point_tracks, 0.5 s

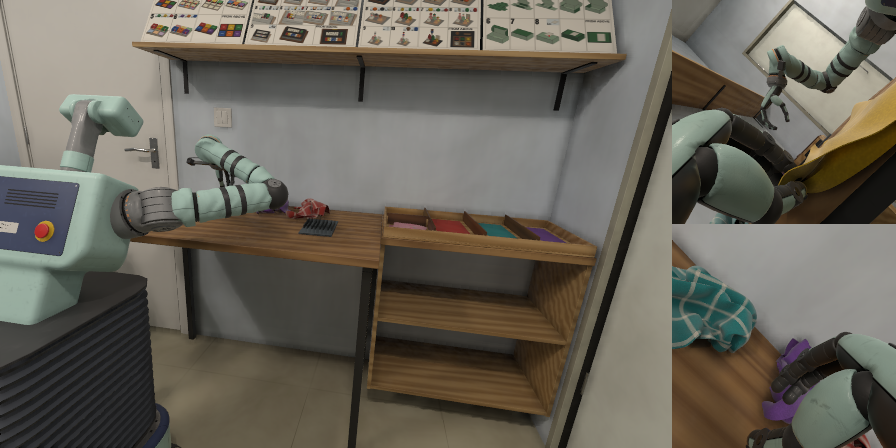R -416 -144 1253, -2 87 50, 16 -49 86, 33, tips 13 16 105, 18 62 105, 3 62 105. L -857 -48 1305, 71 70 2, -67 67 33, 1, tips 14 -35 102, 17 -48 104, 4 -48 104. Base. Camera 1158, 6 -96 -27
0: (220.7, 154.5, 1.193)
1: (222.4, 187.9, 1.230)
2: (228.6, 182.4, 1.276)
3: (0.013, 0.016, 0.105)
4: (0.018, 0.062, 0.105)
5: (0.003, 0.062, 0.105)
10: (96.2, 189.5, 1.302)
11: (117.0, 212.7, 1.308)
12: (119.4, 209.1, 1.301)
13: (0.014, -0.035, 0.102)
14: (0.017, -0.048, 0.104)
15: (0.004, -0.048, 0.104)
base: (0.000, 0.000, 0.000)

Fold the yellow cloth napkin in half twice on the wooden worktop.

0: (220.7, 154.5, 1.193)
1: (222.4, 188.0, 1.231)
2: (228.6, 182.5, 1.276)
10: (96.5, 188.3, 1.300)
11: (117.1, 211.8, 1.307)
12: (119.5, 208.4, 1.301)
13: (0.015, -0.050, 0.097)
14: (0.016, -0.036, 0.100)
15: (0.003, -0.043, 0.102)
